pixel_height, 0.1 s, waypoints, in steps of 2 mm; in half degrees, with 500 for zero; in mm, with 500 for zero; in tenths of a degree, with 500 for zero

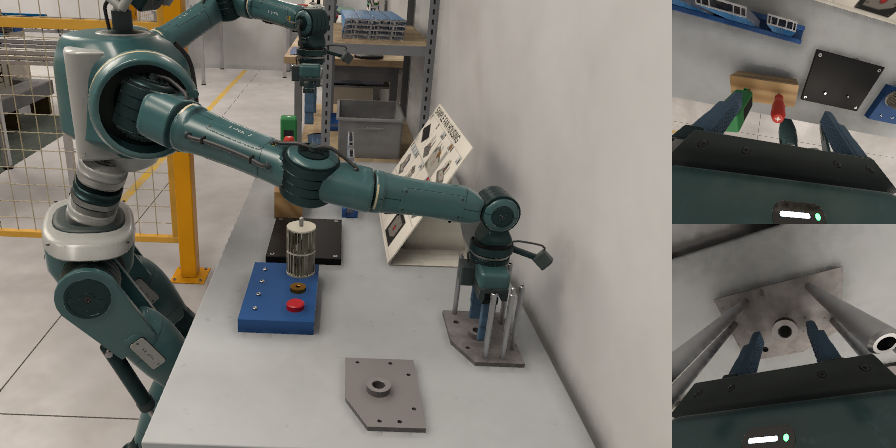R 266 557 916, 0 100 0, -1 0 -100, 60. L -49 334 1479, 0 100 0, -2 0 -100, 110. Base. Camera 1390, 1 39 92, 100 -4 0

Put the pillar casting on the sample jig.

R478326412500499500500 L310112528500501500500 B500500500
